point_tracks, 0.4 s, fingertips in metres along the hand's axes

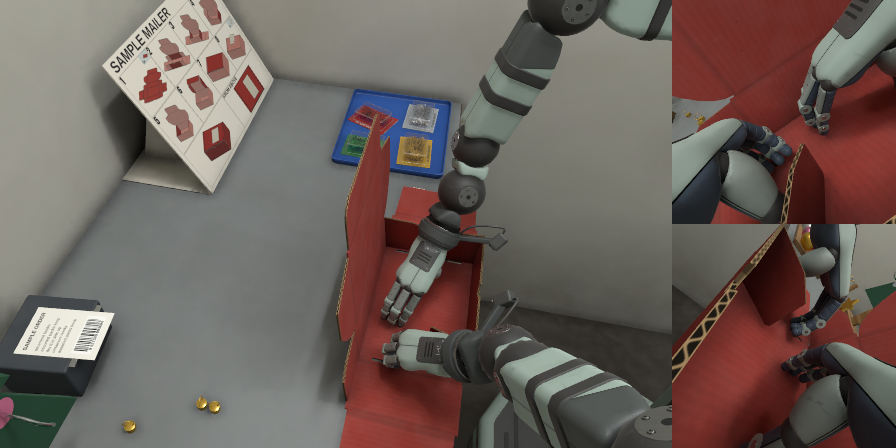R 125 128 882, -12 65 75, -56 59 -59, 81, tips 12 -9 103, 17 83 106, 4 89 105, -11 90 102. L 122 194 806, 7 39 92, 97 18 -15, 45, tips 12 -11 104, 18 -68 105, 4 -68 105, -11 -68 102. Base. Camera 1504, 2 -68 -73
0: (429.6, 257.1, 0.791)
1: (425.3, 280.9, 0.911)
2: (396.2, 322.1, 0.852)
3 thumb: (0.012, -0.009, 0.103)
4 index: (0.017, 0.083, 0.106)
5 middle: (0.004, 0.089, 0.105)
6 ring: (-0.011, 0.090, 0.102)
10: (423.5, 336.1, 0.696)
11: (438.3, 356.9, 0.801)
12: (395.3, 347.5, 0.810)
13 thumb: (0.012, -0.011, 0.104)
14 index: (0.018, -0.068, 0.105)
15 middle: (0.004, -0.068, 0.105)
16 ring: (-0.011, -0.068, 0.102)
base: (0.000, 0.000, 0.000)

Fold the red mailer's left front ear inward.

0: (429.6, 260.8, 0.800)
1: (425.0, 284.9, 0.917)
2: (400.0, 321.1, 0.868)
3 thumb: (0.015, -0.006, 0.104)
4 index: (0.018, 0.075, 0.107)
5 middle: (0.004, 0.081, 0.107)
6 ring: (-0.011, 0.089, 0.102)
10: (416.9, 356.5, 0.675)
11: (434.6, 375.4, 0.780)
12: (387.6, 365.0, 0.790)
13 thumb: (0.014, -0.007, 0.104)
14 index: (0.018, -0.069, 0.105)
16 ring: (-0.011, -0.069, 0.102)
